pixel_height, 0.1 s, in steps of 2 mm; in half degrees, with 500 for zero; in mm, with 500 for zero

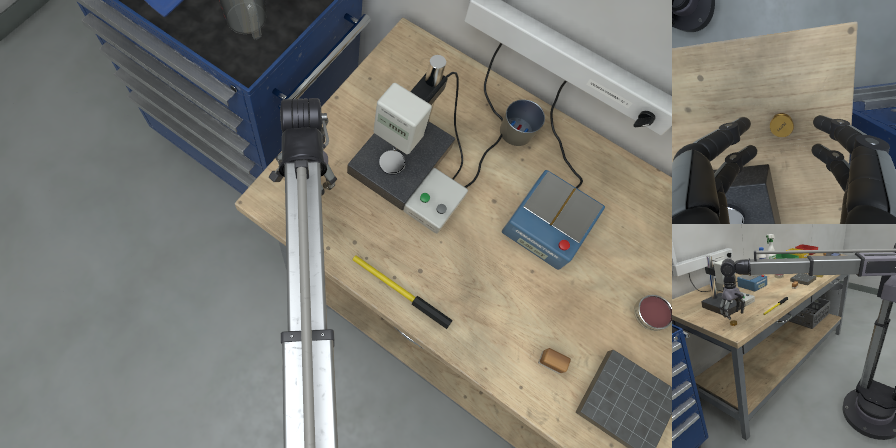R -59 1124 542, 0 100 0, -73 0 68, 69, tips 18 -45 147, 18 41 146, -18 41 146, -18 -41 146. Camera 2097, 0 93 36, 100 0 0

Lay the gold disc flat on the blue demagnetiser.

R310176486500500500493t500505500i500495500m500495500r500505500
